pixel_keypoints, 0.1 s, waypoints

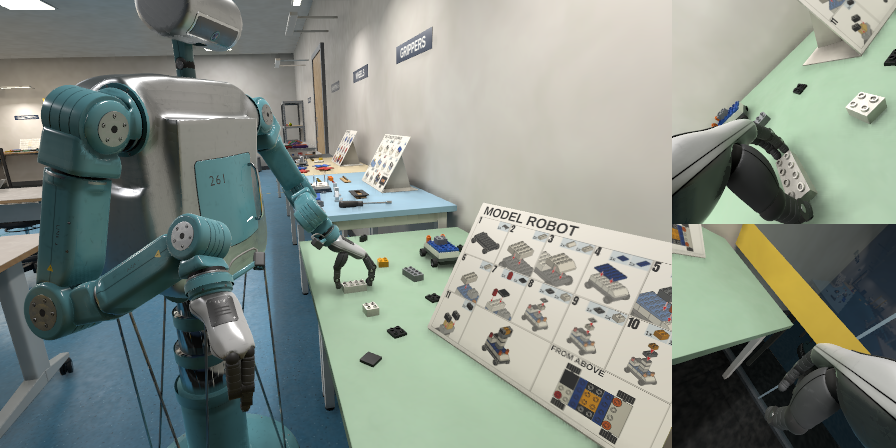R -130 230 525, 4 96 26, 44 22 -87, 15, tips 15 26 124, 15 68 125, 7 44 74. L 49 159 1048, 5 96 26, -98 10 -19, 70, tips 15 -4 124, 23 -89 125, 6 -90 125. Base. Camera 458, -4 -96 -27

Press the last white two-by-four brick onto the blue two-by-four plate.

R396631501403740497408759504t500500500i500500500m500500500 L515525501503590503530585500t500493500i500507500m500507500 B500500500
